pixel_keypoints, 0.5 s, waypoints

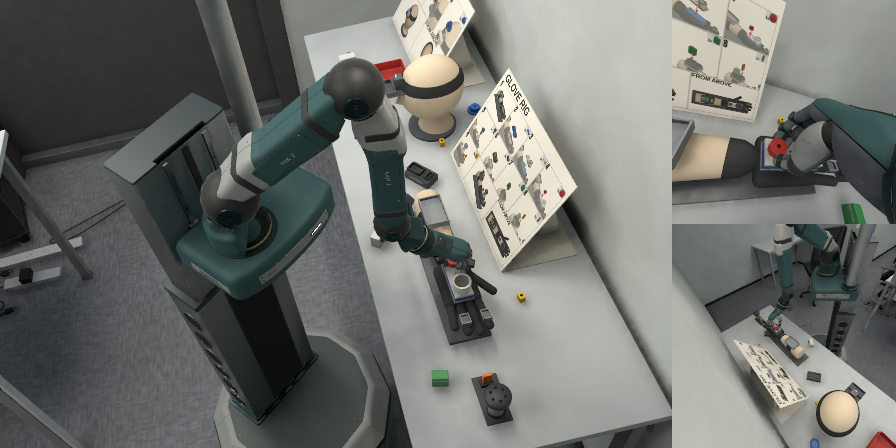R 265 83 1507, 19 40 90, 95 15 -27, 15, tips 7 31 123, 24 63 124, 5 61 124. Base. Camera 1383, -13 -62 -78

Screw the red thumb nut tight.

R608535497611552498620556500t508515496i498494498m500493497 B500500500
